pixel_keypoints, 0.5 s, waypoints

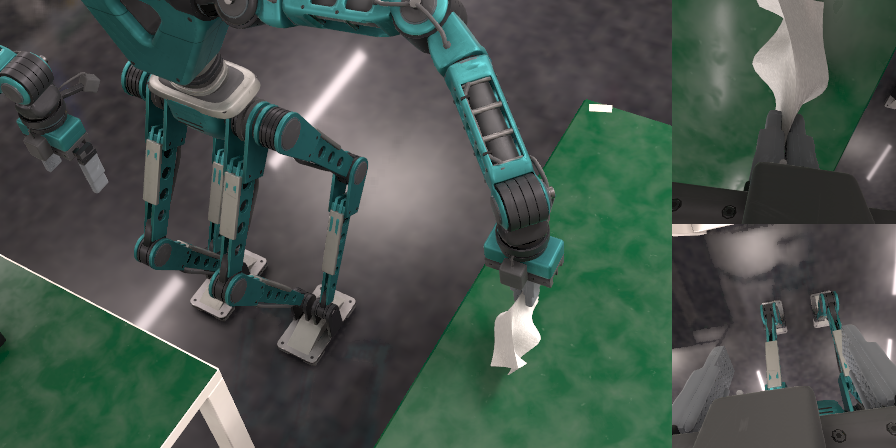R -426 -85 1498, 12 61 79, -84 -35 40, 94. L 272 98 1309, 20 60 78, -85 -29 44, 6. Camera 1980, -12 -61 -79

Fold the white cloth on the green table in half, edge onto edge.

R213345500 L635506500679563483690567480
